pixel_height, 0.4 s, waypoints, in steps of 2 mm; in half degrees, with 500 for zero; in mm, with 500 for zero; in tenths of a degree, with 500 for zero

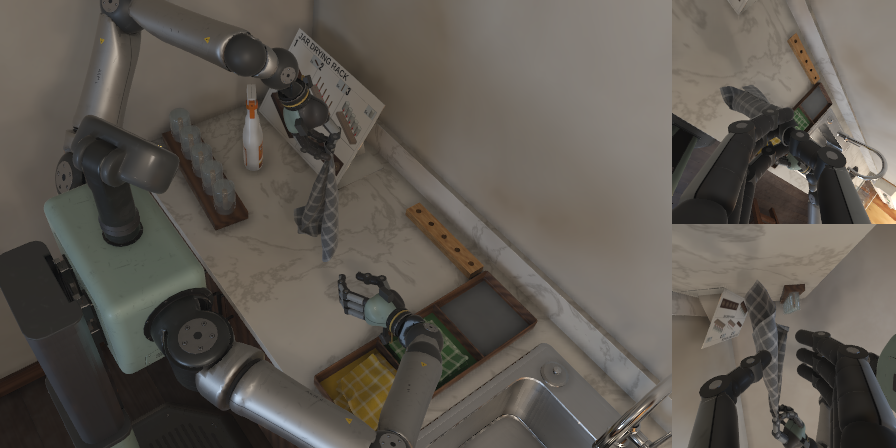R 131 1210 849, -58 25 77, -80 -1 -60, 28, tips 0 -24 145, 23 22 147, 0 22 146, -23 22 147. L 53 965 1027, 45 89 7, 89 -44 -14, 0, tips 0 5 146, 23 1 146, 0 -11 149, -23 1 146. Base. Camera 2320, 6 76 64, 100 -8 0

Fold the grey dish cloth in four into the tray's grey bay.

R352281555500500500501t500499500i500500500m500500500r500500500 L326146678511525500500t500494497i500501500m500509497r500500500 B500500500
